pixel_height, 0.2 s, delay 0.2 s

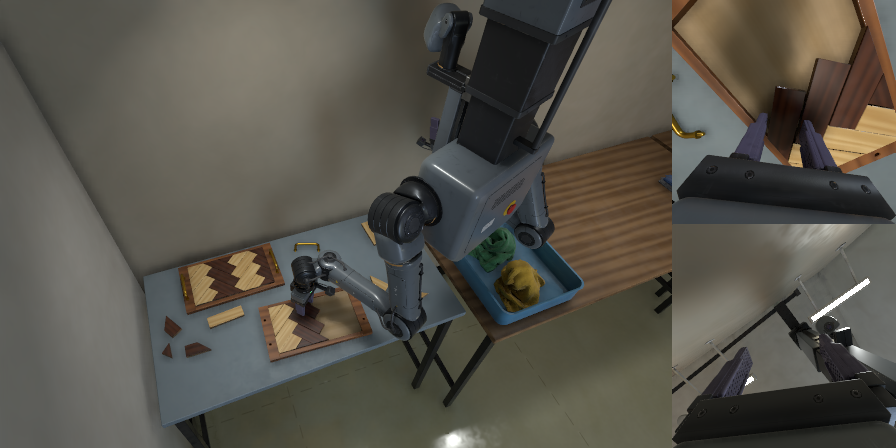R 370 748 1132, -21 -98 4, -69 12 -72, 94. L -60 1265 740, 0 100 0, -46 0 -89, 46. Camera 1305, 3 75 66, 100 -4 0

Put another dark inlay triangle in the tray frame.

R444112557 L313295051500513499500
